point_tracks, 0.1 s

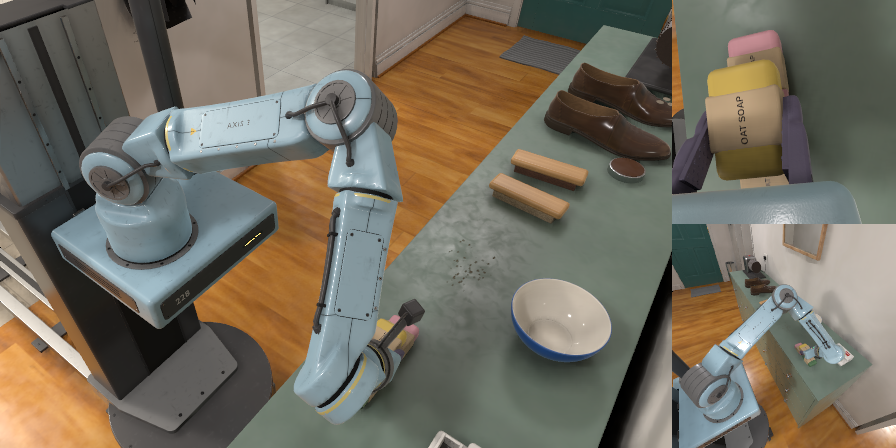R 87 195 788, 45 7 89, 80 41 -44, 51. Base. Camera 1555, 0 -73 -69
0: (360.3, 366.7, 0.681)
1: (373.4, 340.9, 0.804)
2: (413.7, 365.4, 0.772)
base: (0.000, 0.000, 0.000)

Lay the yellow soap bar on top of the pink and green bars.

0: (360.3, 371.8, 0.690)
1: (375.6, 347.1, 0.810)
2: (410.0, 368.6, 0.784)
